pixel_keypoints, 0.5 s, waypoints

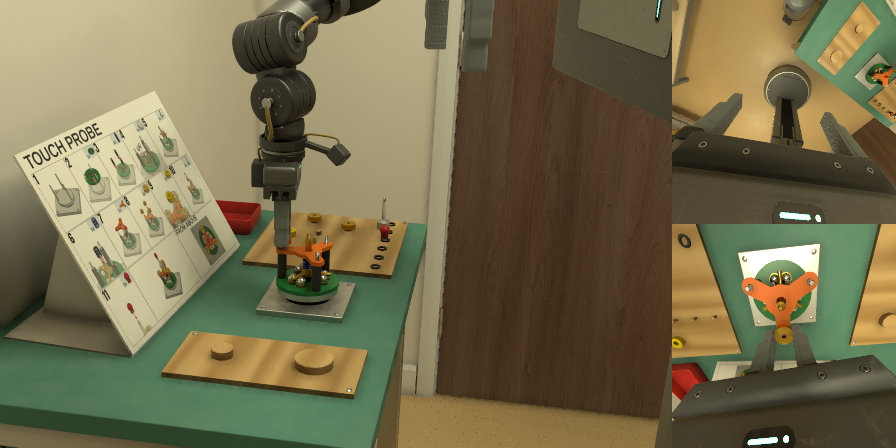R -80 16 1393, -3 94 34, -3 34 -94, 24. L 110 -166 871, -3 94 34, -18 -34 92, 110. Camera 592, 3 -94 -34

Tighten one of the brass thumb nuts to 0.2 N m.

R447400499445505504446525494 L626093500
